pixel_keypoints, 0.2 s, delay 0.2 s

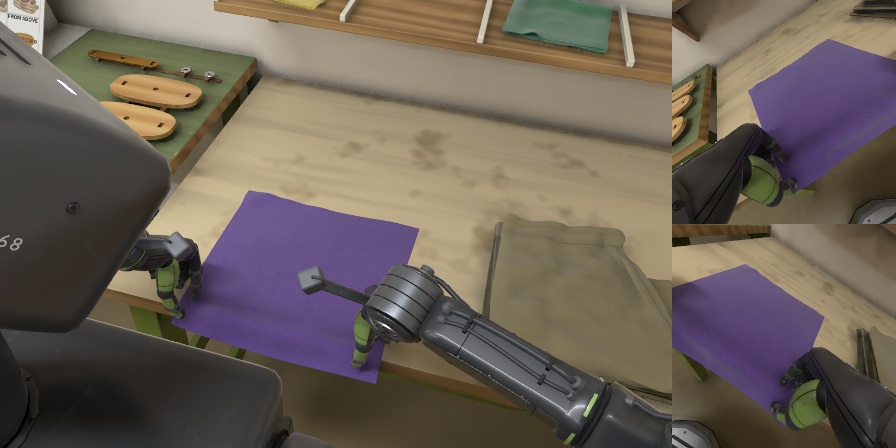R 33 170 815, -23 77 59, 20 -56 81, 13, tips 15 27 124, 15 66 125, 7 43 74, -10 40 66, -21 39 60. L -216 112 863, 9 84 54, -33 53 -78, 13, tips 15 -27 124, 15 -66 126, 7 -43 74, -10 -40 66, -21 -39 59. Base. Camera 696, 3 -73 -68

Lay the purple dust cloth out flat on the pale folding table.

R549583492521694490526664495t500499500i500501501m500500500r500500500l500500500 L330505493344618494355600491t500501500i499499499m500500500r500500500l500500500 B500500500
